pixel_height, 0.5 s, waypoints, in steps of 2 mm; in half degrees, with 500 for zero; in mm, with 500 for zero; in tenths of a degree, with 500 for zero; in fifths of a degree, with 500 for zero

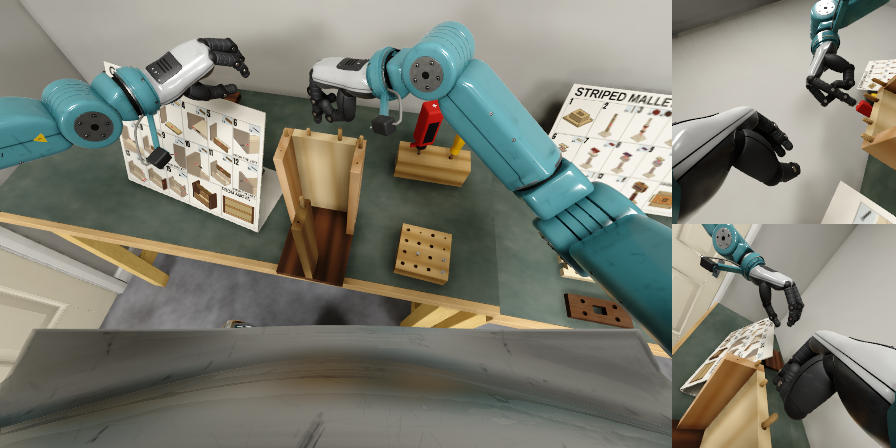R -29 365 406, -32 94 12, -75 -33 57, 0, tips 21 44 80, 17 47 124, 6 44 74. L -171 324 450, 42 65 64, -62 72 -33, 21, tips 15 -29 124, 21 -65 126, 4 -65 126. Base. Head 0 62. Camera 1479, 0 88 47, 100 0 0

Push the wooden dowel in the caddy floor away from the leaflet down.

R337117558500500500500t500500500i500501500m500500500 L234078577500500500501t500500500i500500500m500500500 B500500500
